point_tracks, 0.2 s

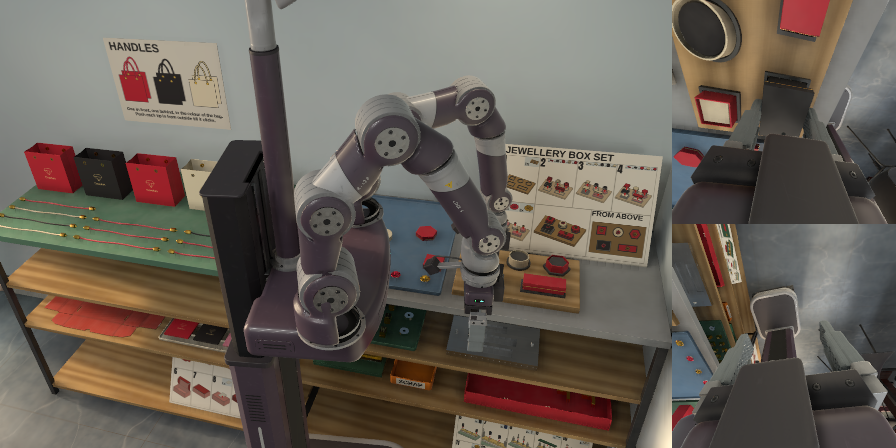R 269 198 1222, 5 82 57, -15 57 -81, 94. L 400 117 1655, 6 83 56, -30 55 -78, 58. Base. Camera 1122, -6 -82 -57
0: (477.9, 277.2, 1.154)
1: (472.5, 305.2, 1.268)
2: (474.2, 346.2, 1.176)
10: (490.8, 230.2, 1.587)
11: (485.3, 276.6, 1.625)
12: (488.6, 258.7, 1.685)
base: (0.000, 0.000, 0.000)

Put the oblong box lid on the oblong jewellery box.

0: (477.8, 277.2, 1.154)
1: (472.5, 305.1, 1.268)
2: (474.2, 346.2, 1.176)
10: (490.6, 231.0, 1.590)
11: (485.3, 276.7, 1.629)
12: (488.3, 260.1, 1.685)
